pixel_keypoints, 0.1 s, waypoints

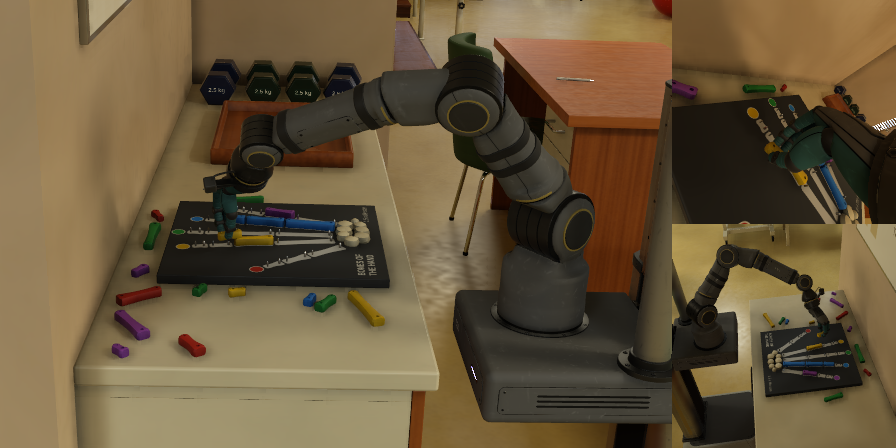R -176 10 1658, -7 91 41, -42 -40 81, 9, tips 13 28 105, 18 49 105, 3 50 105. Base. Camera 658, 4 -93 -35

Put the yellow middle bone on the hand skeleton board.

R384397516384502518382495514t501510496i499493498m500497500 B501501500
